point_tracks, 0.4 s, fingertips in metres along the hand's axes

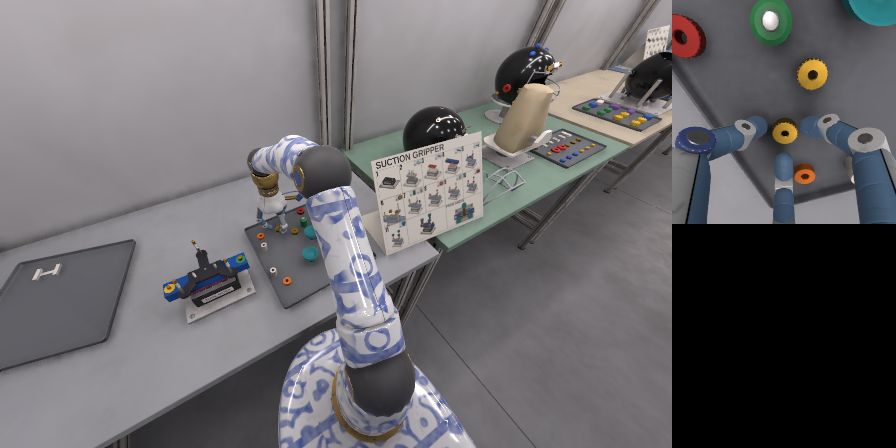R -201 4 857, 0 69 73, -34 68 -64, 35, tips 0 -26 146, 22 13 146, -22 12 146. Base. Head -30 47. Camera 657, 0 -68 -73
0: (270.0, 197.7, 0.770)
1: (280.4, 218.9, 0.875)
2: (272.5, 229.9, 0.839)
3 thumb: (0.000, -0.026, 0.146)
4 index: (0.022, 0.013, 0.146)
5 middle: (-0.022, 0.012, 0.146)
base: (0.000, 0.000, 0.000)
head: (-0.524, 0.819)

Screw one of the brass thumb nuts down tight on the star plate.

0: (270.5, 199.8, 0.776)
1: (280.8, 220.6, 0.881)
2: (272.9, 231.6, 0.845)
3 thumb: (0.000, -0.025, 0.147)
4 index: (0.022, 0.012, 0.147)
